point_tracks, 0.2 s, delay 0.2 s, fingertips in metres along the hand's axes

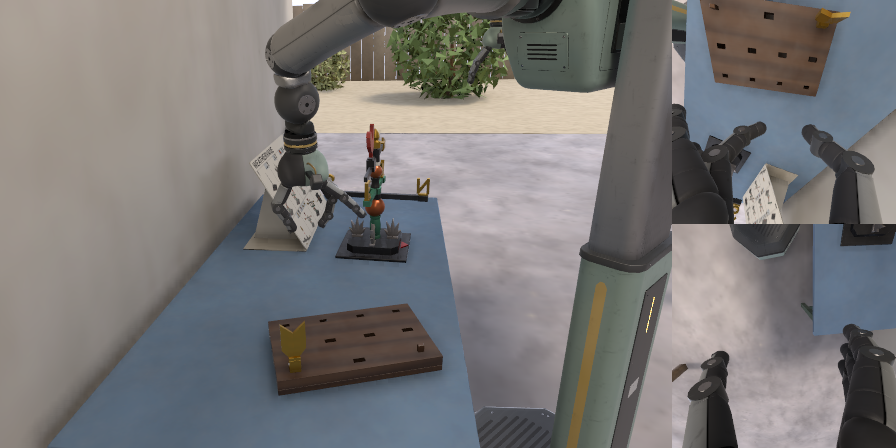R 489 -450 1552, 3 93 36, -99 -3 15, 126, tips 0 -75 145, 23 74 147, 0 74 147, -23 74 147. L -55 -4 968, 5 88 47, -96 16 -21, 41, tips 0 30 145, 23 -102 129, 0 -28 147, -23 -101 131. Base. Camera 609, -2 -93 -36
0: (497.9, 34.9, 1.508)
1: (519.2, 76.3, 1.541)
2: (469.9, 76.9, 1.563)
3 thumb: (0.000, -0.075, 0.145)
4 index: (0.023, 0.074, 0.147)
5 middle: (0.000, 0.074, 0.147)
6 ring: (-0.023, 0.074, 0.147)
10: (301.2, 162.2, 0.912)
11: (290.6, 223.5, 0.962)
12: (321.6, 218.4, 0.974)
13 thumb: (0.000, 0.030, 0.145)
14 index: (0.023, -0.102, 0.129)
15 middle: (0.000, -0.028, 0.147)
16 ring: (-0.023, -0.101, 0.131)
base: (0.000, 0.000, 0.000)

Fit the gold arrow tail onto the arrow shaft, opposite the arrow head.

0: (498.0, 35.0, 1.508)
1: (519.2, 76.4, 1.541)
2: (469.9, 76.9, 1.563)
10: (299.8, 178.0, 0.891)
11: (287.6, 241.3, 0.934)
12: (315.8, 232.4, 0.963)
15 middle: (0.000, -0.029, 0.147)
16 ring: (-0.023, -0.104, 0.128)
